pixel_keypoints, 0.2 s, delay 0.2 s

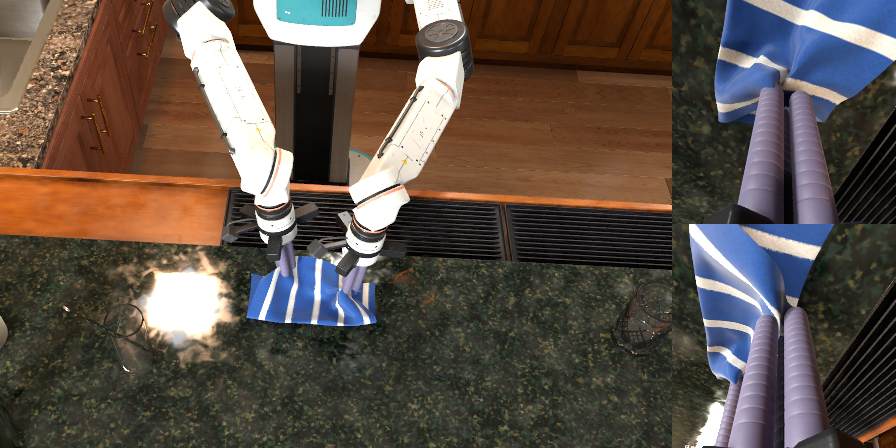R -96 81 1393, 8 70 71, -84 -33 42, 8. L 26 116 1391, -19 68 71, -48 -69 53, 8. Camera 1218, 5 -61 -79

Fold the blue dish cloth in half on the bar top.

R436505509446573509437567507 L518530507508589505514601506
